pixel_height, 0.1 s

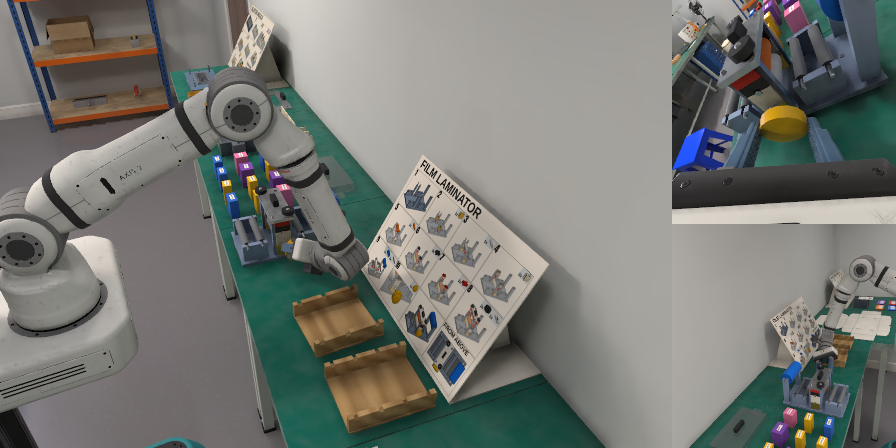R -107 739 1024, -50 45 74, 84 47 28, 52. Base. Camera 789, -1 55 84, 100 3 0

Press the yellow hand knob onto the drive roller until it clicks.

R290252044499499504490
